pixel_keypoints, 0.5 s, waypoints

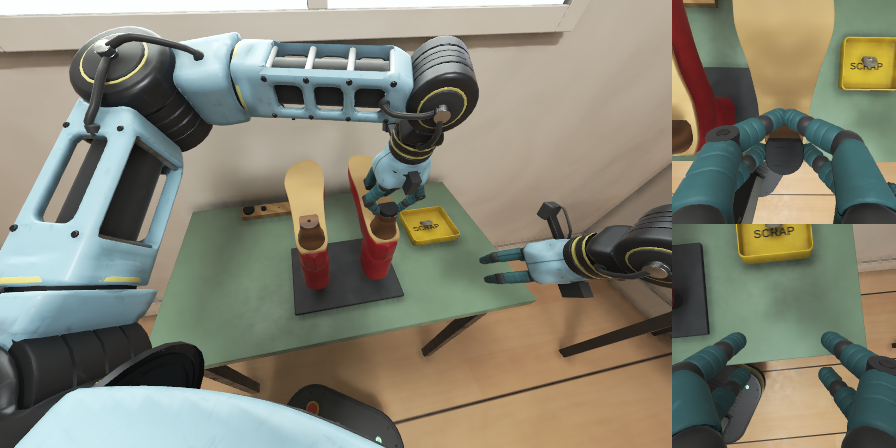R 339 86 440, -4 29 96, 100 -6 6, 64, tips 19 -40 131, 19 40 131, -19 41 131, -19 -40 131. L 96 -47 432, -5 43 90, 98 -14 12, 0, tips 19 5 129, 19 -4 130, -19 -22 131, -19 23 131. Base. Head 20 48. Camera 1297, 0 -67 -74

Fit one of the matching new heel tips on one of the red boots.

R734550503649566501691561502t500500500i500500500m500500500r500500500 L569395492553460495543462495t500480487i500531476m500537480r500462480 B500500500
